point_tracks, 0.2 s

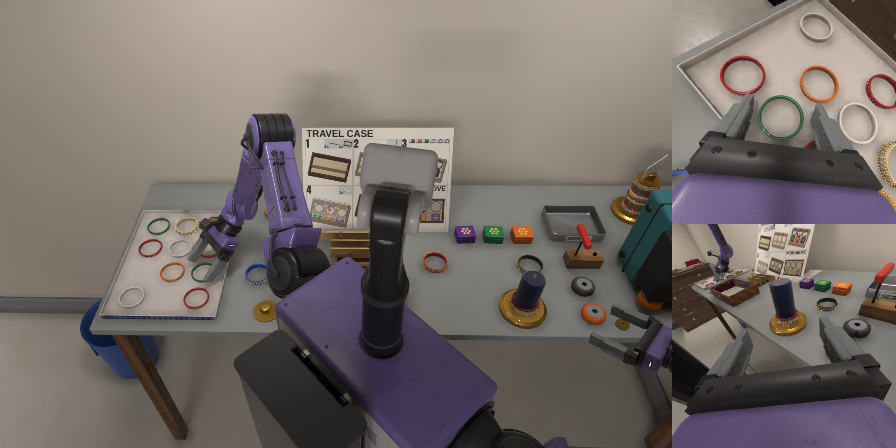R 598 223 1139, -69 -34 64, 71 -51 49, 94. L -364 117 1397, -56 81 18, -62 -55 56, 81. Base. Camera 1858, -2 -70 -71
0: (665.6, 351.0, 1.062)
1: (593.9, 340.2, 1.112)
2: (617.2, 308.7, 1.167)
10: (223.7, 230.3, 1.375)
11: (192.0, 255.2, 1.425)
12: (209.6, 277.4, 1.368)
base: (0.000, 0.000, 0.000)

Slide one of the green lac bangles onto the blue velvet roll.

0: (665.7, 351.0, 1.062)
1: (593.9, 340.2, 1.111)
2: (617.3, 308.7, 1.167)
10: (224.4, 231.9, 1.379)
11: (192.8, 256.7, 1.428)
12: (210.3, 278.9, 1.372)
